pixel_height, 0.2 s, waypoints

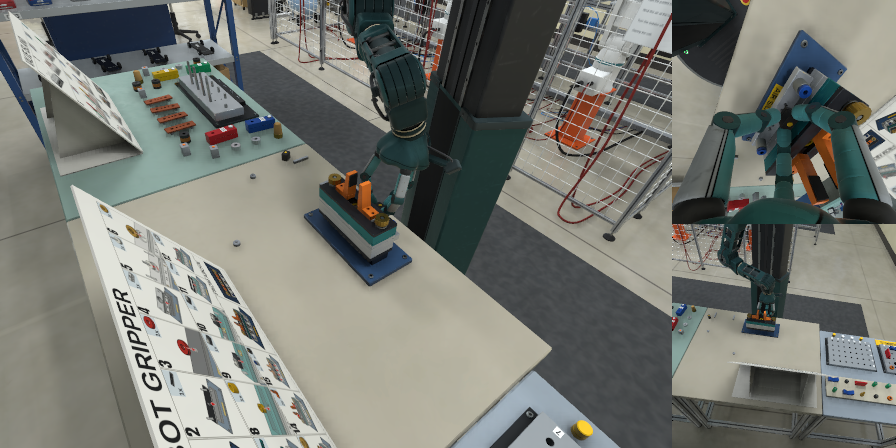R 109 463 558, -22 96 -17, -78 -28 -57, 18, tips 0 -13 149, 17 10 151, -17 10 152. Base. Camera 551, 2 68 73, 100 -4 0

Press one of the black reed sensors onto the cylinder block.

R382204085500500500485t500499500i492495496m510495496 B500500500
